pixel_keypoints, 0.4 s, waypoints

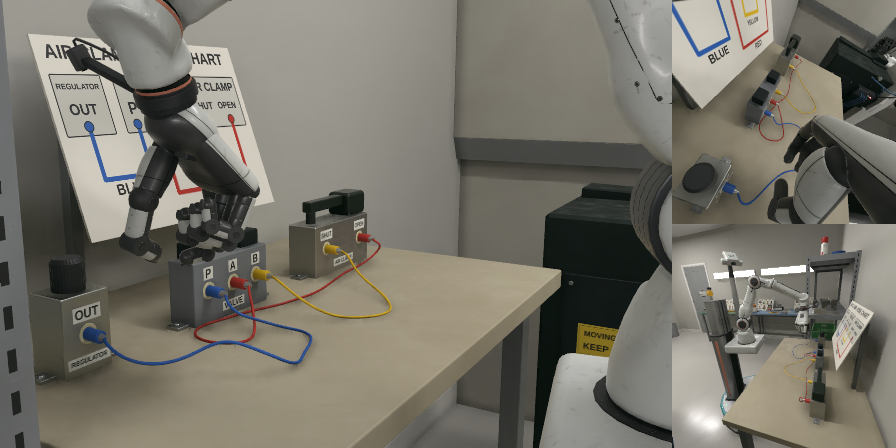R -195 49 828, -27 96 6, 59 11 80, 16, tips 24 40 154, 24 94 157, 9 62 105, -14 58 94, -30 55 85. Base. Camera 338, 0 -98 -19

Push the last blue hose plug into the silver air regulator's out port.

R381395504343541502369545506t500500500i500500500m500500500r500500500l500500500 B500500500
